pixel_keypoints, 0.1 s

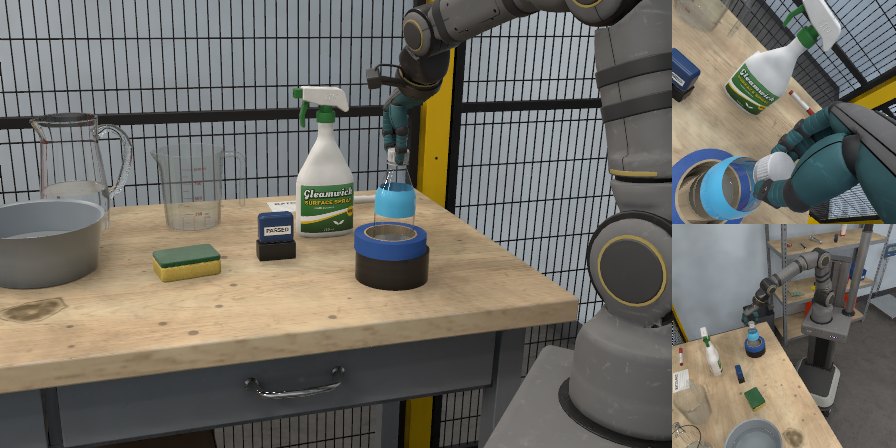R 90 -106 1103, -1 95 31, -20 -31 93, 24, tips 13 19 105, 17 55 105, 3 56 106. Camera 436, 1 -95 -31

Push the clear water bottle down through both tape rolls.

R562276500562399507556393494t502522494i500487496m500492497
